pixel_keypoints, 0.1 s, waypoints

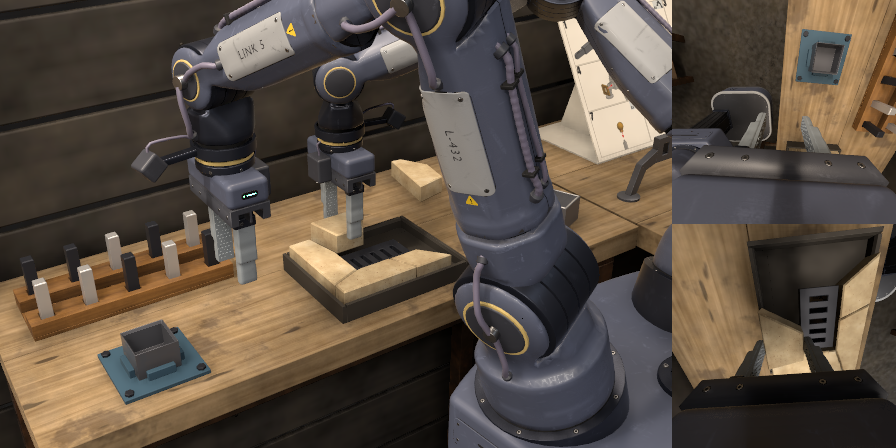R 9 -4 1217, 3 88 47, 52 39 -76, 55. L -115 42 949, 3 88 47, -52 -39 76, 50. Base. Camera 644, -3 -88 -47

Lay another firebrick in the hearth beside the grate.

R503395506495495502517519509 L390410500386534500413573500 B500500500
